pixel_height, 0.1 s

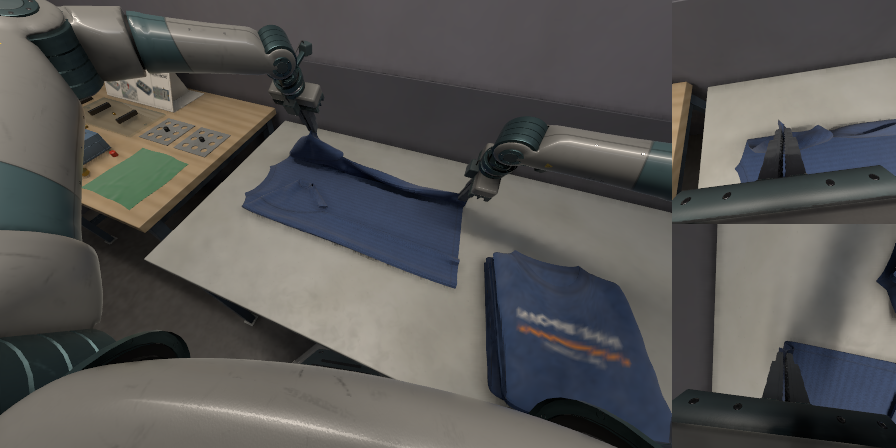R 386 498 465, 14 93 33, -36 36 -86, 4. L -75 394 663, 19 88 44, 92 0 -39, 5. Base. Camera 565, 0 81 59, 100 0 0

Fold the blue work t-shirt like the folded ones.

R463197065505500497496 L310129166502500499502 B500500500
